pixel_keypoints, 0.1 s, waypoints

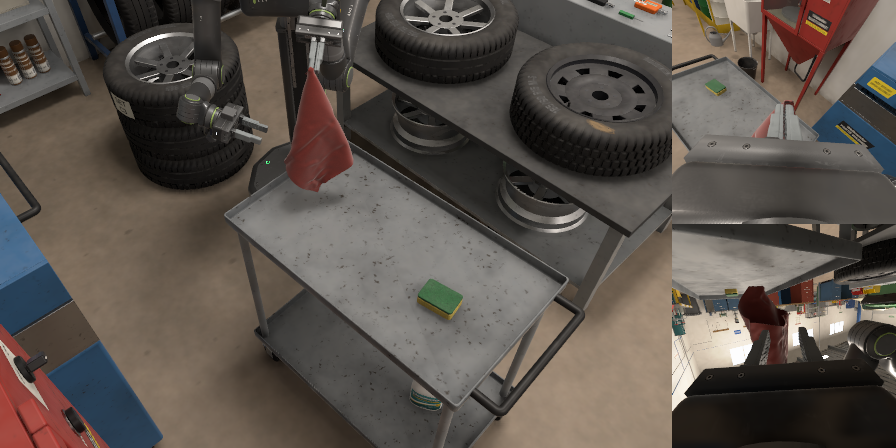R -211 -250 1620, 94 34 -1, 27 -73 62, 41. L -52 -373 1386, -13 97 -21, -99 -13 0, 2. Camera 2001, -3 -66 -76

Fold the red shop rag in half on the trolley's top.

R391345495428376496435358493 L484199500471265500483267500
